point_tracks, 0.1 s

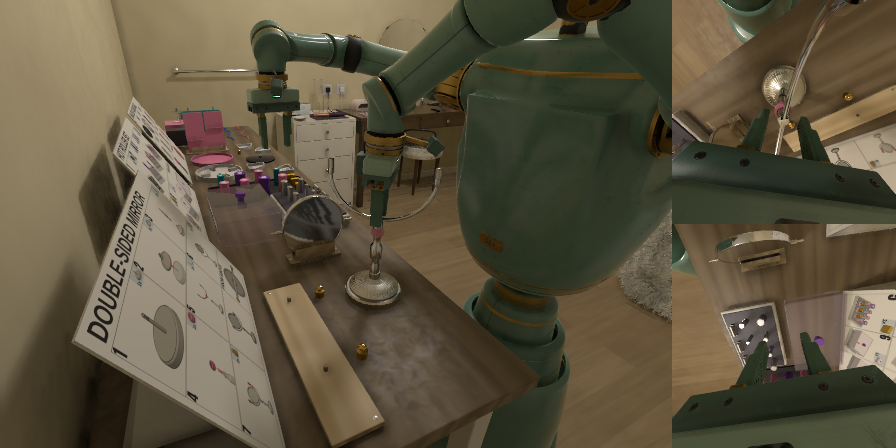R -144 -197 835, -2 89 46, -88 20 -43, 45. L 80 -18 650, -2 89 46, -31 43 -85, 40. Camera 459, 2 -89 -45
0: (271.8, 87.9, 0.780)
1: (287.9, 139.8, 0.849)
2: (262.1, 142.6, 0.821)
10: (383.0, 150.4, 0.596)
11: (374.3, 220.3, 0.625)
12: (380.8, 207.3, 0.676)

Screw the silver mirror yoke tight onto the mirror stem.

0: (271.8, 87.9, 0.780)
1: (287.8, 139.8, 0.849)
2: (262.0, 142.5, 0.821)
10: (382.1, 156.2, 0.601)
11: (374.1, 225.3, 0.630)
12: (379.5, 211.9, 0.682)
